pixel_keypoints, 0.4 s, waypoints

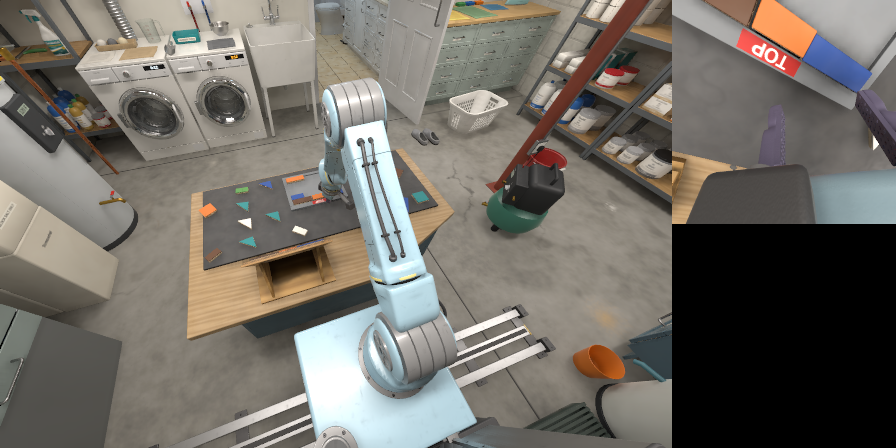R -26 -94 926, -10 35 93, 50 -79 35, 61. Base. Camera 744, 0 -60 -80

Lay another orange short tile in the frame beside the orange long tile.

R519468449503493463521475455 B500500500
